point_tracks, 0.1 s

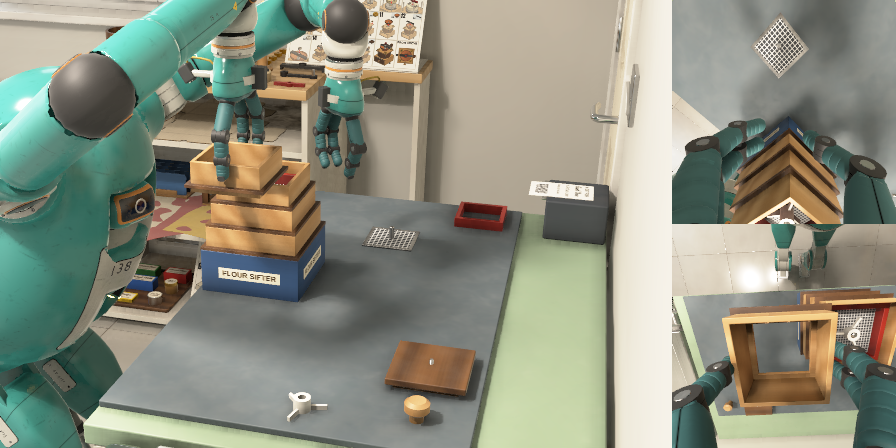R -141 -96 1381, -1 92 38, 25 -37 90, 96, tips 0 -58 146, 12 55 147, -12 55 146. L 7 -99 1594, -3 92 39, 50 36 -79, 41, tips 0 29 145, 12 -28 146, -12 -29 146. Base. Camera 688, 1 -93 -38
0: (233.2, 72.4, 1.335)
1: (221.7, 168.4, 1.329)
2: (249.4, 143.3, 1.433)
3: (0.000, -0.058, 0.146)
4: (0.012, 0.055, 0.147)
5: (-0.012, 0.055, 0.146)
10: (342.0, 91.3, 1.546)
11: (348.8, 168.2, 1.569)
12: (330.2, 156.8, 1.618)
13: (0.000, 0.029, 0.145)
14: (0.012, -0.028, 0.146)
15: (-0.012, -0.029, 0.146)
base: (0.000, 0.000, 0.000)

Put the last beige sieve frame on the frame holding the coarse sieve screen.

0: (245.7, 59.9, 1.379)
1: (236.4, 151.1, 1.380)
2: (259.0, 131.0, 1.470)
3: (0.000, -0.031, 0.146)
4: (0.012, 0.034, 0.147)
5: (-0.012, 0.032, 0.146)
10: (360.0, 108.2, 1.582)
11: (367.2, 183.1, 1.604)
12: (348.4, 172.0, 1.653)
